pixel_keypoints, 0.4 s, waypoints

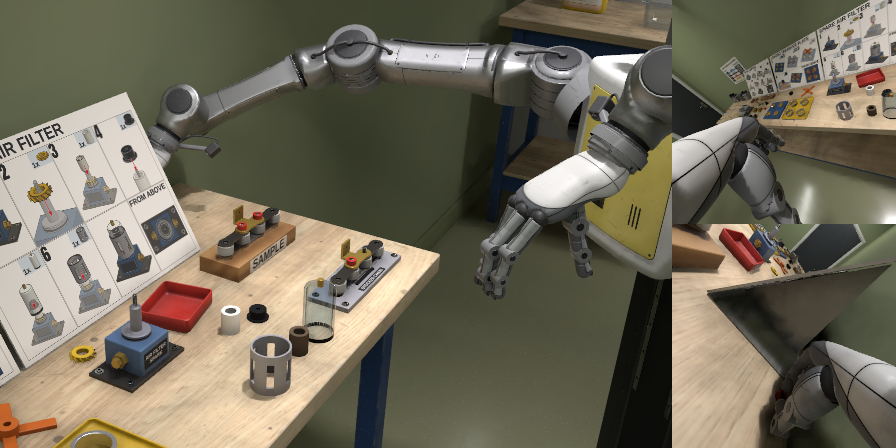R -385 -9 1655, -33 80 50, -45 34 -83, 4, tips 17 36 122, 19 65 123, 7 47 76, -11 43 68. L 223 52 988, -5 90 44, 94 -11 34, 104, tips 9 10 133, 25 -112 135, 6 -113 135, -11 -113 131. Base. Camera 745, 6 -90 -44

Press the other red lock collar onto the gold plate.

R309407497298484496292489499t500505499i500496499m500500495r500501495 L714421500 B500500500
